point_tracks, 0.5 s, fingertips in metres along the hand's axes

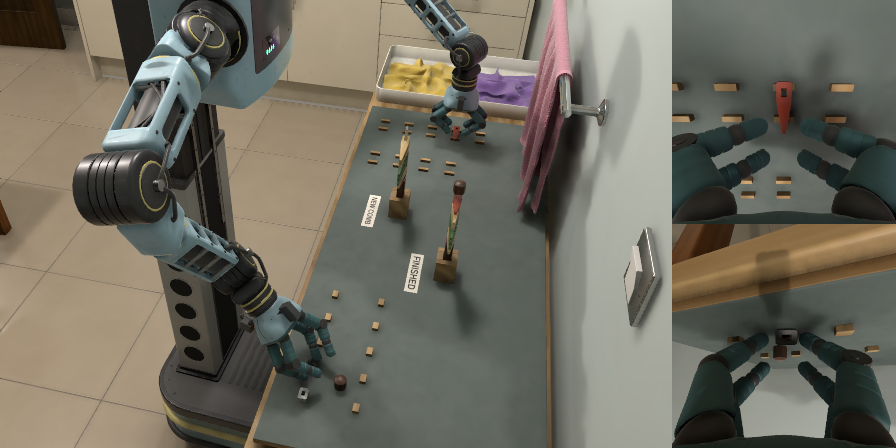R -36 237 1150, 62 75 24, 45 -58 67, 31, tips 18 -23 131, 19 24 131, -19 24 131, -19 -24 131. L 302 -230 1689, -2 75 66, 97 16 -16, 27, tips 19 21 109, 19 -22 109, -19 -21 110, -19 21 109. Base. Camera 976, 2 -75 -66
0: (268.9, 310.8, 1.122)
1: (306.8, 372.0, 1.133)
2: (320.8, 350.5, 1.167)
3 thumb: (0.018, -0.023, 0.131)
4 index: (0.019, 0.024, 0.131)
5 middle: (-0.019, 0.024, 0.131)
6 ring: (-0.019, -0.024, 0.131)
10: (461.8, 89.8, 1.610)
11: (464.5, 133.1, 1.685)
12: (445.8, 130.5, 1.693)
13 thumb: (0.019, 0.021, 0.109)
14 index: (0.019, -0.022, 0.109)
15 middle: (-0.019, -0.021, 0.110)
16 ring: (-0.019, 0.021, 0.109)
base: (0.000, 0.000, 0.000)

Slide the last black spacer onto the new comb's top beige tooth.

0: (269.4, 311.0, 1.123)
1: (307.2, 372.1, 1.134)
2: (321.3, 350.6, 1.169)
3 thumb: (0.018, -0.024, 0.131)
10: (461.3, 96.0, 1.622)
11: (464.0, 138.7, 1.697)
12: (445.4, 136.1, 1.705)
14 index: (0.019, -0.021, 0.109)
15 middle: (-0.019, -0.022, 0.110)
